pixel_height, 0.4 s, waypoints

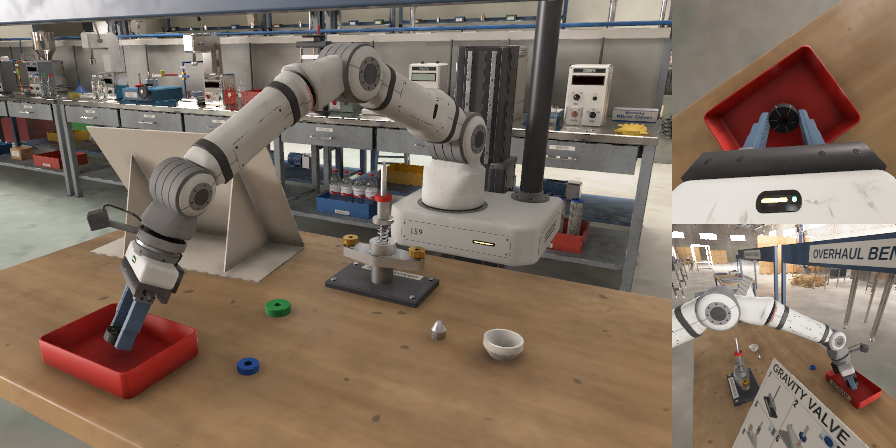R -305 382 681, -41 88 -23, -49 0 87, 41. Base. Camera 420, 0 31 95, 100 1 0

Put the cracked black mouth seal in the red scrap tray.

R121335034500500500497 B500500500
